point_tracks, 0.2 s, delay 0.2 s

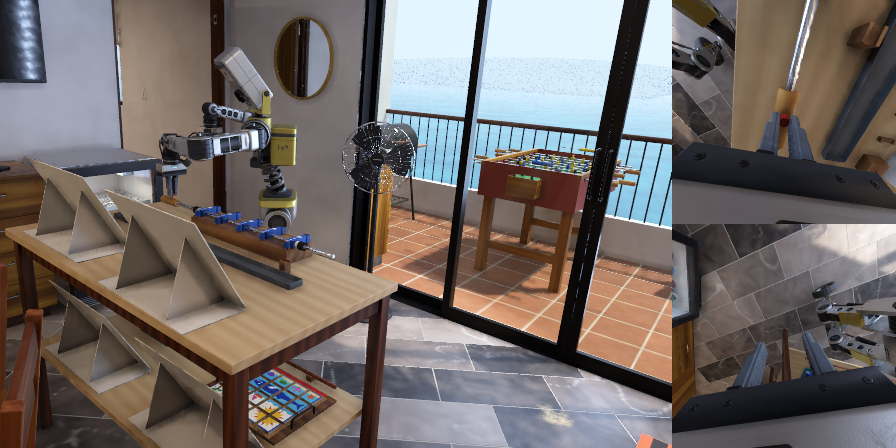R -634 -370 2606, -5 96 28, 98 9 -15, 50. L -666 -128 2095, -5 96 28, -64 18 -74, 13. Base. Camera 610, 5 -96 -29
0: (209.3, 125.9, 2.572)
1: (203.3, 149.3, 2.611)
2: (216.4, 150.3, 2.601)
10: (170.2, 162.3, 2.062)
11: (167.7, 192.1, 2.083)
12: (174.9, 191.0, 2.108)
base: (0.000, 0.000, 0.000)

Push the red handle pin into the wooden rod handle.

10: (170.0, 163.9, 2.065)
11: (168.8, 193.4, 2.091)
12: (173.2, 192.7, 2.107)
